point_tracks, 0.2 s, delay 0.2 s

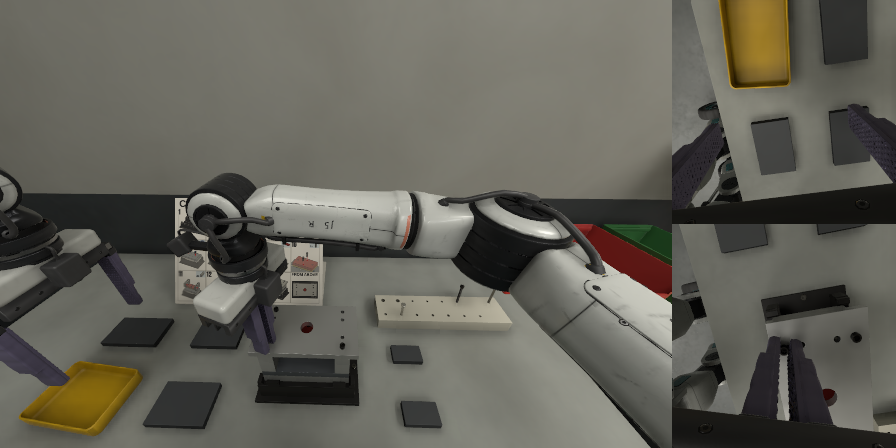R -122 201 386, 0 86 51, 34 -48 81, 9. L -397 181 376, 0 86 52, 3 -52 86, 128. Base. Camera 528, 0 -86 -51
0: (250.0, 290.8, 0.324)
1: (258.7, 347.7, 0.374)
2: (268.8, 332.4, 0.397)
10: (51.9, 279.0, 0.314)
11: (133.8, 295.8, 0.440)
12: (49.6, 380.1, 0.313)
base: (0.000, 0.000, 0.000)

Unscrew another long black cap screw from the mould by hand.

0: (249.3, 290.4, 0.324)
1: (255.2, 351.2, 0.368)
2: (270.7, 328.1, 0.403)
10: (52.0, 279.3, 0.314)
11: (133.9, 296.0, 0.440)
12: (49.7, 380.3, 0.313)
